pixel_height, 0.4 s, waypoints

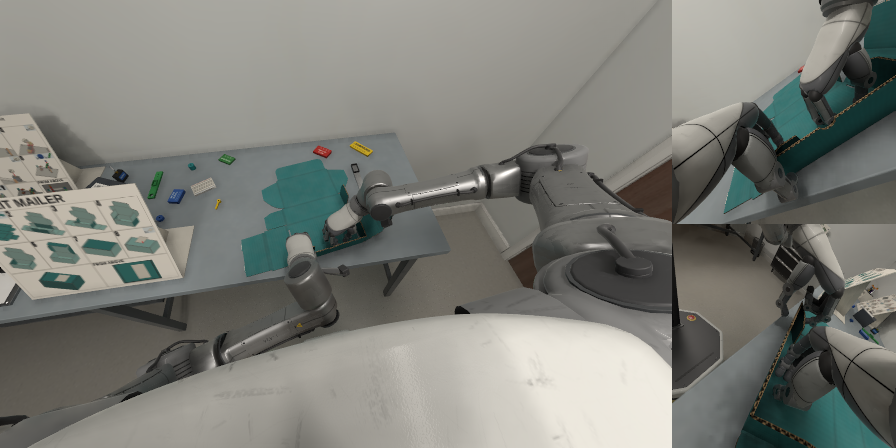R 14 666 354, 1 100 1, -95 1 -32, 11, tips 16 36 133, 24 62 134, 6 64 134, -11 68 131. L -92 633 293, -7 98 20, 32 21 -92, 21, tips 14 -18 129, 19 -62 123, 7 -47 79, -11 -43 70. Base. Head -13 58. Camera 683, 0 85 53, 100 0 0

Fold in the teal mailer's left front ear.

R339242005499500502503t500500501i501503501m500503501r500500500 L308253049500500500479t500477497i504521491m500500495r500500495 B500500500
